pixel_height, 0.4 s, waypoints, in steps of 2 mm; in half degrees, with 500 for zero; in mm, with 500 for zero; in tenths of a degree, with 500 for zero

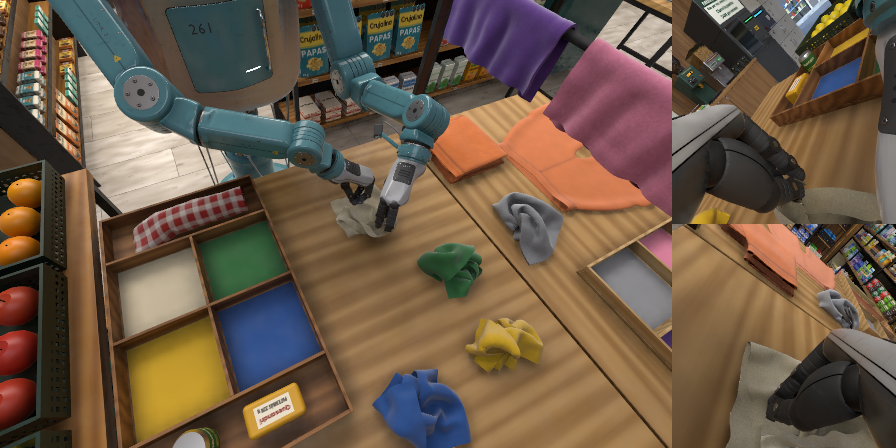R 70 595 454, 4 100 0, 100 -4 8, 0, tips 14 42 125, 17 50 125, 4 45 124. L 121 531 339, -9 96 -26, 33 27 90, 0, tips 15 -39 125, 23 -49 125, 3 -47 124. Base. Camera 1379, 3 85 53, 100 -4 0

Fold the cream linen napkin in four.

R353188403500502499501t501503499i504499499m500506501 L382222424t502480492i496515493m501504498 B500500500
